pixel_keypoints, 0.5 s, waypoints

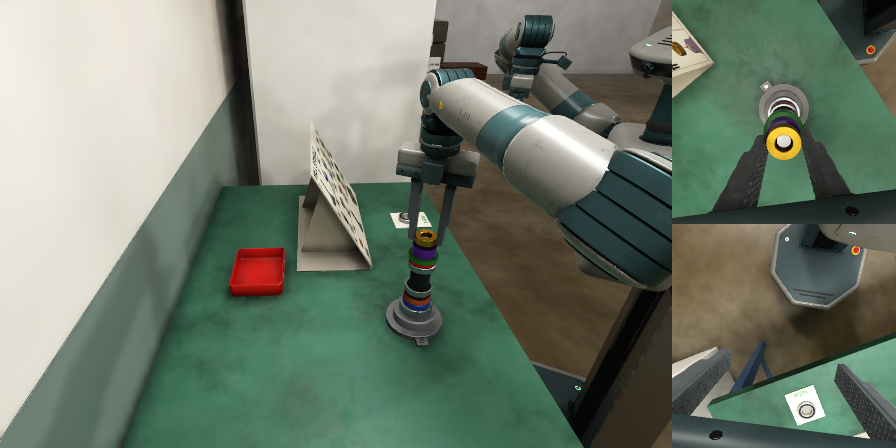R 472 -238 1080, -1 86 51, -43 46 -78, 128. L 170 20 745, -2 86 51, 91 23 -35, 41. Base. Camera 616, 1 -86 -51

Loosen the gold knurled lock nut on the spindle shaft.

R682301500673357500668381500 L598426501604526482576501520 B500500500
